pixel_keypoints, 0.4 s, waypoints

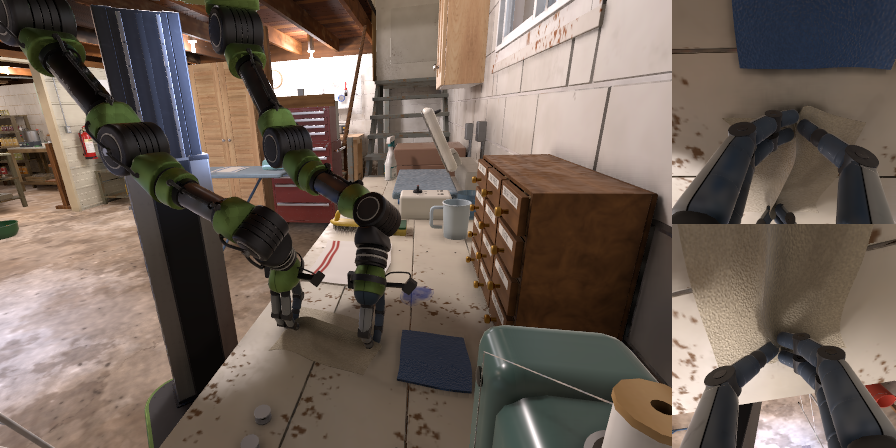R -95 208 730, 5 95 30, -33 30 -90, 0, tips 0 -14 146, 12 1 147, -12 0 146. L 70 218 681, 6 94 32, -33 32 -89, 0, tips 0 23 143, 12 7 143, -12 5 144. Camera 1278, -5 -95 -31

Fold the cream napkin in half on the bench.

R443562493450636494446644493t500513495i500491496m500492496 L528574495528660497531651497t500495499i500500500m500503499
